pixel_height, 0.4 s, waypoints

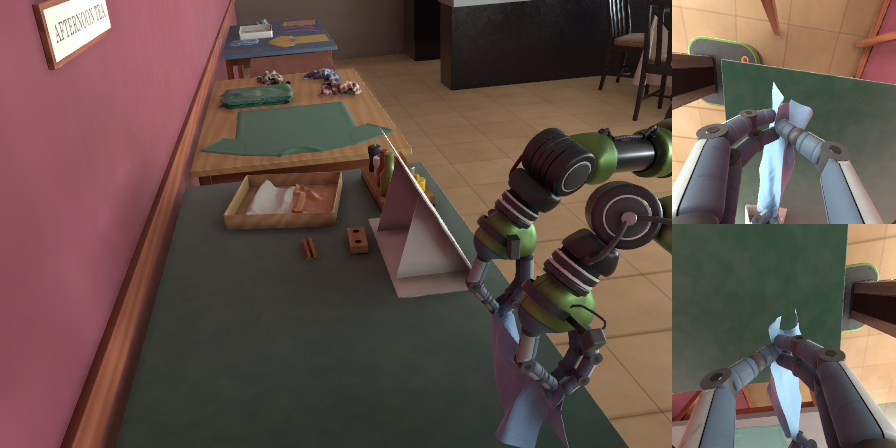R 219 541 825, 1 100 0, 100 -1 7, 0, tips 0 -14 144, 12 -2 144, -12 -3 145. L 235 540 639, 1 100 0, -99 1 -16, 0, tips 0 0 143, 12 -17 144, -12 -11 146. Base. Camera 743, -3 42 90, 100 7 0

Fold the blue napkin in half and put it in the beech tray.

R502302202500500500500t500514494i500491495m500489494 L549380203t500486492i500504499m500517493 B500500500
